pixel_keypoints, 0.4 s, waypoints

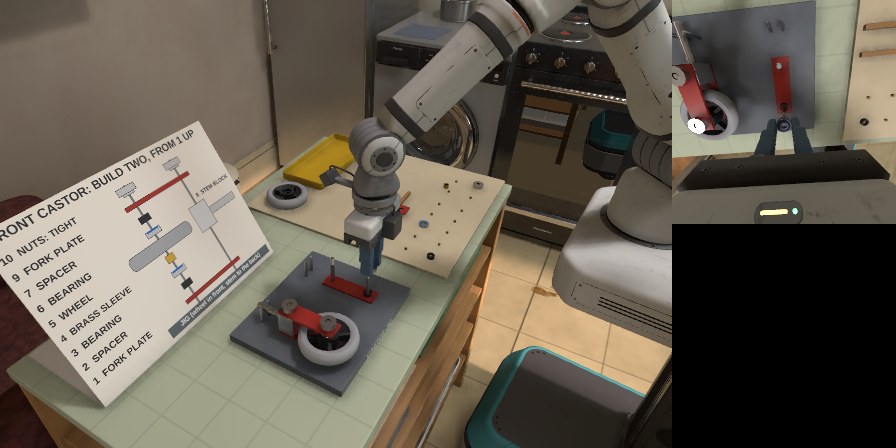R 60 68 846, 1 81 59, 51 -51 69, 21. Camera 1453, -1 -81 -59

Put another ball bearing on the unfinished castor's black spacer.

R534474506528566510536552501
